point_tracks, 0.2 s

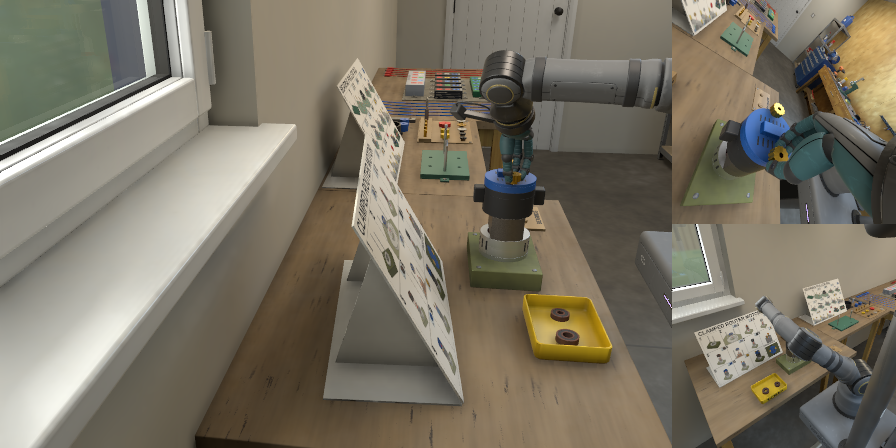R 311 -86 1102, 2 91 41, 62 -33 71, 17, tips 14 24 104, 18 55 105, 3 54 105. Base. Camera 575, -1 -91 -40
0: (519.3, 106.4, 1.053)
1: (507.9, 177.1, 1.089)
2: (516.9, 171.3, 1.115)
3: (0.014, 0.024, 0.104)
4: (0.018, 0.055, 0.105)
5: (0.003, 0.054, 0.105)
base: (0.000, 0.000, 0.000)

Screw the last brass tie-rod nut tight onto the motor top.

0: (519.4, 105.9, 1.054)
1: (509.8, 175.6, 1.093)
2: (514.8, 171.9, 1.111)
3: (0.014, 0.025, 0.104)
4: (0.018, 0.054, 0.105)
